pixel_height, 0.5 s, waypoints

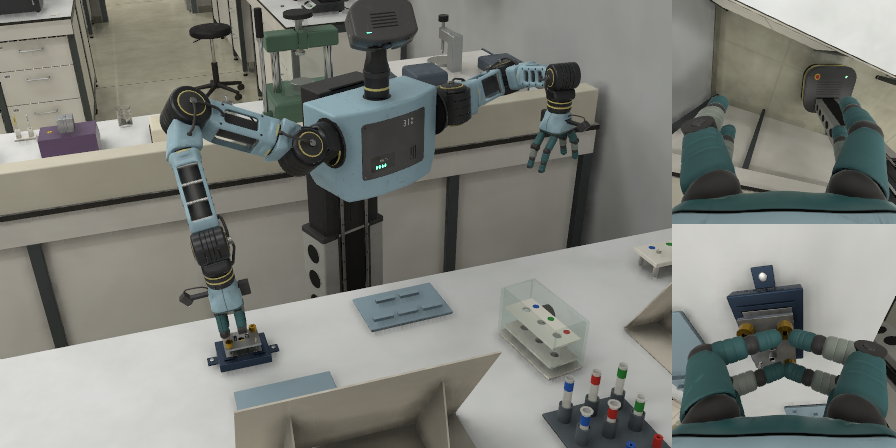R -250 936 1243, 13 99 3, -18 0 98, 5, tips 19 -9 109, 19 11 109, -19 6 107, -19 -6 107. L 535 777 1733, 0 100 0, -81 0 -59, 112, tips 19 66 131, 19 -66 131, -19 -66 131, -19 66 131. Base. Camera 988, -2 48 88, 100 4 0

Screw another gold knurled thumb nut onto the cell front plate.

R228338051499653500495t500505497i500492494m500495496r500505496 L552158211 B500500500
